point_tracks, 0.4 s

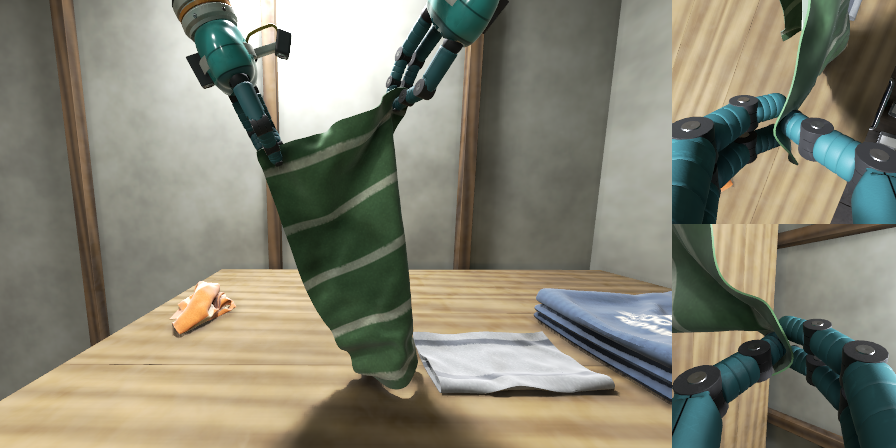R 96 -188 334, -36 46 81, -11 -89 45, 0, tips 0 -6 146, 12 3 148, -12 5 148. L -86 -96 316, 36 84 40, 30 31 -90, 0, tips 0 6 143, 12 -6 145, -12 -6 144. Base. Head 0 6. Camera 1109, 0 -99 -10
0: (466.9, -6.6, 0.237)
1: (400.8, 101.2, 0.330)
2: (397.6, 92.7, 0.339)
3: (0.000, -0.006, 0.146)
4: (0.012, 0.003, 0.148)
5: (-0.012, 0.005, 0.148)
10: (226.7, 57.7, 0.267)
11: (274.2, 155.0, 0.307)
12: (273.4, 154.6, 0.325)
13: (0.000, 0.006, 0.143)
14: (0.012, -0.006, 0.145)
15: (-0.012, -0.006, 0.144)
base: (0.000, 0.000, 0.000)
head: (-0.001, 0.103)

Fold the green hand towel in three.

0: (469.8, -58.0, 0.208)
1: (413.4, 87.3, 0.289)
2: (408.7, 81.8, 0.302)
3: (0.000, 0.009, 0.139)
4: (0.012, -0.009, 0.142)
5: (-0.012, -0.008, 0.142)
10: (215.3, 9.2, 0.240)
11: (256.9, 126.4, 0.274)
12: (258.8, 127.6, 0.293)
13: (0.000, -0.001, 0.139)
14: (0.012, -0.001, 0.142)
15: (-0.012, -0.002, 0.142)
head: (-0.001, 0.105)
